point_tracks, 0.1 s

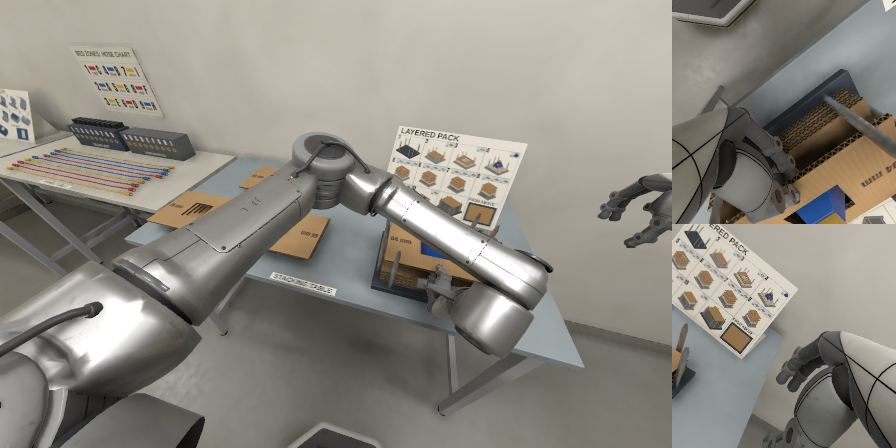R 548 5 430, 1 69 72, 33 -69 65, 56, tips 13 15 134, 26 87 135, 7 87 135, -11 43 71. L 246 121 541, 29 -49 82, 7 -85 -53, 2, tips 16 -37 134, 26 -55 135, 6 -55 134, -12 -46 60. Base. Head 14 41. Camera 554, 0 -75 -66
0: (691.3, 172.0, 0.344)
1: (631.0, 240.1, 0.406)
2: (610.9, 212.6, 0.455)
3: (0.013, 0.015, 0.134)
4: (0.026, 0.087, 0.135)
5: (0.007, 0.087, 0.135)
6: (-0.011, 0.043, 0.071)
10: (442.2, 314.2, 0.443)
11: (438.3, 269.9, 0.536)
12: (435.5, 276.5, 0.547)
13: (0.016, -0.037, 0.134)
14: (0.026, -0.055, 0.135)
15: (0.006, -0.055, 0.134)
16: (-0.012, -0.046, 0.060)
base: (0.000, 0.000, 0.000)
head: (0.250, 0.721)

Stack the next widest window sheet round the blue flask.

0: (691.9, 172.2, 0.343)
1: (631.6, 240.4, 0.405)
2: (611.4, 212.7, 0.455)
4: (0.026, 0.087, 0.136)
5: (0.007, 0.086, 0.135)
6: (-0.011, 0.043, 0.070)
10: (440.6, 316.1, 0.447)
11: (436.9, 272.2, 0.541)
12: (434.4, 278.1, 0.552)
13: (0.010, -0.060, 0.125)
14: (0.024, -0.047, 0.132)
15: (0.006, -0.048, 0.132)
16: (-0.011, -0.046, 0.060)
head: (0.248, 0.722)
